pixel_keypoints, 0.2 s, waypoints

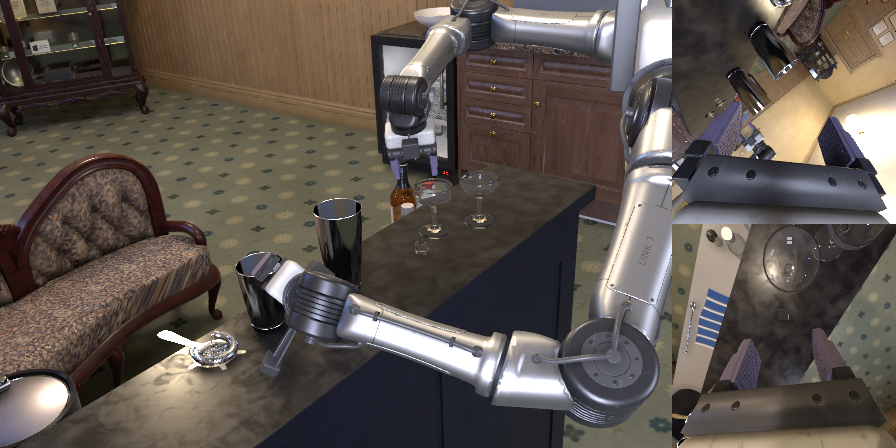R 162 -115 1407, 20 73 65, 98 -10 -19, 65. L -66 93 1009, -29 -4 96, -74 -62 -25, 94. Base. Camera 734, -9 -89 -44

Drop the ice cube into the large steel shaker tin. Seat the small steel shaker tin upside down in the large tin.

R573409530561471535601474526 L473659618410612584474621605 B500500500
